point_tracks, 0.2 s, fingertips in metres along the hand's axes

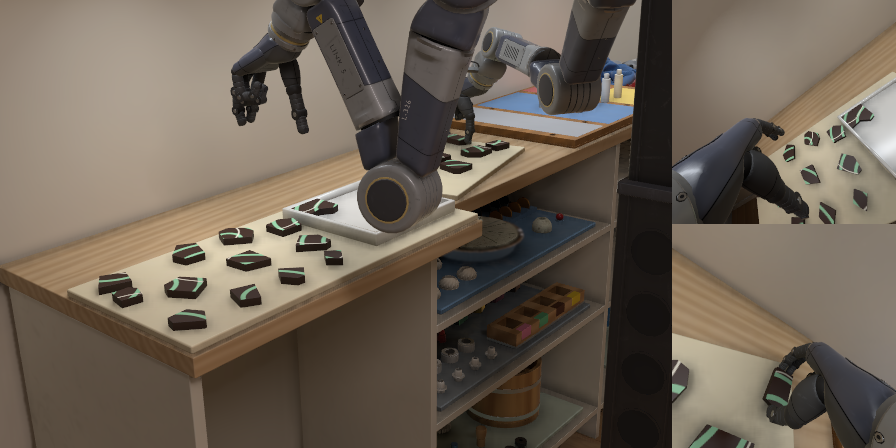R 269 -200 2010, 3 94 34, -63 -25 74, 54, tips 15 12 125, 24 81 125, 6 82 125, -10 40 60, -21 40 55. L -92 -152 1319, 4 94 34, 74 20 -64, 96, tips 15 12 123, 23 -106 124, 6 -106 125, -10 -40 66, -21 -39 60. Base. Camera 532, -4 -94 -34
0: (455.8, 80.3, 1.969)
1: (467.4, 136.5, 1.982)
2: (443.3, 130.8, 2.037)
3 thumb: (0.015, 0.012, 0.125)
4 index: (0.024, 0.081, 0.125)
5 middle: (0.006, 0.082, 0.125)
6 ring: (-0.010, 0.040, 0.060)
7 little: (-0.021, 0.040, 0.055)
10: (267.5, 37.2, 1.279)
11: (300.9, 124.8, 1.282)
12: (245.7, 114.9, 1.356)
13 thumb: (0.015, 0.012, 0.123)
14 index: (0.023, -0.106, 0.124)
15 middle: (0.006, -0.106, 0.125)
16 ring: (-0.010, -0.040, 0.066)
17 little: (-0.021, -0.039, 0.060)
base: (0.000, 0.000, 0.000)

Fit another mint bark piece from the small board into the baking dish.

0: (453.8, 75.6, 1.956)
1: (462.9, 131.5, 1.975)
2: (443.6, 127.0, 2.019)
3 thumb: (0.015, 0.020, 0.124)
4 index: (0.023, 0.077, 0.125)
5 middle: (0.006, 0.078, 0.125)
6 ring: (-0.010, 0.040, 0.059)
7 little: (-0.021, 0.040, 0.053)
10: (267.5, 37.2, 1.278)
11: (300.9, 124.9, 1.282)
12: (245.7, 114.9, 1.356)
16 ring: (-0.010, -0.040, 0.067)
17 little: (-0.020, -0.039, 0.060)
